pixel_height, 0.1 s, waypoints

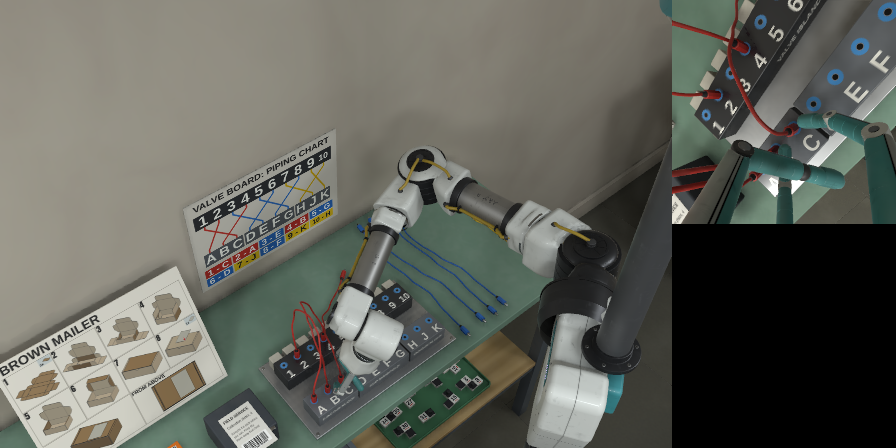R -17 1483 898, -27 92 28, 64 39 -67, 53, tips 0 53 155, 19 12 200, -20 12 201. Base. Camera 1565, -1 74 67, 100 2 0

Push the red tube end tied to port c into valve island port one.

R339373082500500500496t500500500i499498500m502498499 B500500500
